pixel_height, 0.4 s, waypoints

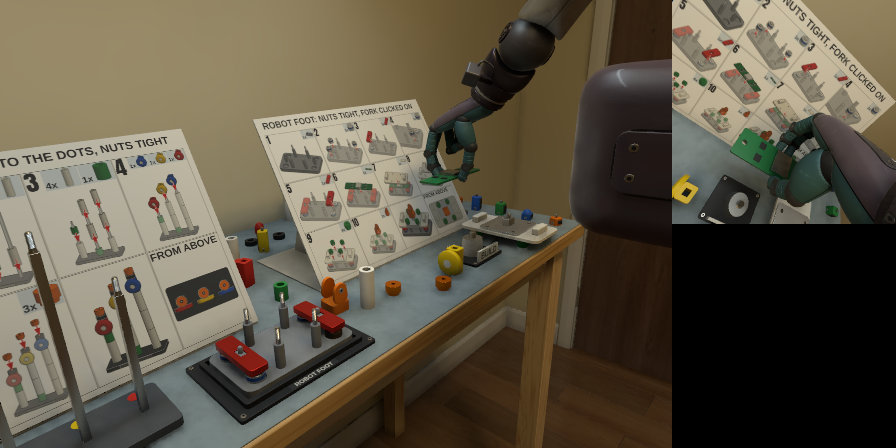R 194 179 799, -1 100 2, -69 -2 73, 33, tips 15 21 124, 24 69 125, 6 69 125, -10 42 56, -22 42 51. Base. Camera 329, -2 31 95, 100 6 0

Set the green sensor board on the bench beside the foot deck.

R478183103500500500485t501516496i499492498m499491497r500500501l500500500 B500500500
